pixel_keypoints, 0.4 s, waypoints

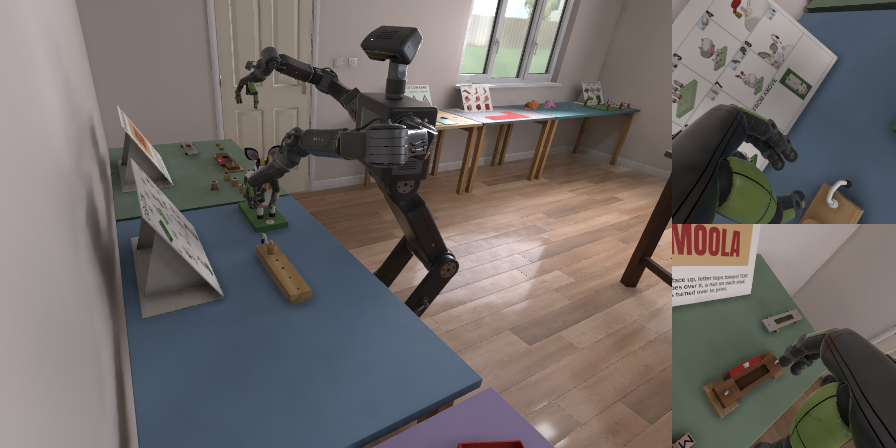R -374 -511 1641, -13 86 50, -83 -37 41, 76, tips 15 1 124, 24 92 125, 6 92 125, -10 41 66, -22 39 60. L -215 -59 1146, -6 89 46, 100 5 4, 27, tips 15 -26 124, 24 -67 126, 7 -67 125, -10 -41 66, -21 -39 59. Base. Camera 650, 6 -89 -46

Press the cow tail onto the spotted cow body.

R412274500419323502404315499t500500500r500500500l500500500 L427447517438501522419503512t500500500i500499500m500500500r500500499l500500500 B500500500
